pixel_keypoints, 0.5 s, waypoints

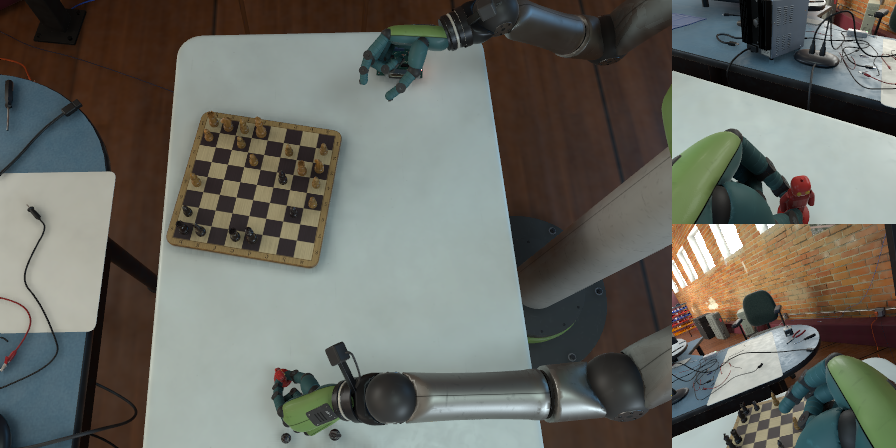R 71 -234 891, -51 84 21, -86 -52 0, 21, tips 15 21 124, 15 72 125, 6 43 74, -10 40 66, -21 39 59. L -89 269 901, -42 -18 89, 74 -63 23, 0, tips 15 -36 124, 17 -54 125, 6 -44 66, -10 -41 59, -21 -40 53. Camera 1021, 1 -34 -94

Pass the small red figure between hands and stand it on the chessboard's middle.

R528268444517382467496372466t500500500i500500500m500500500r500500500l499500499 L466747464456682472445689473t502486495i502514494m500499498r499498498l500498498
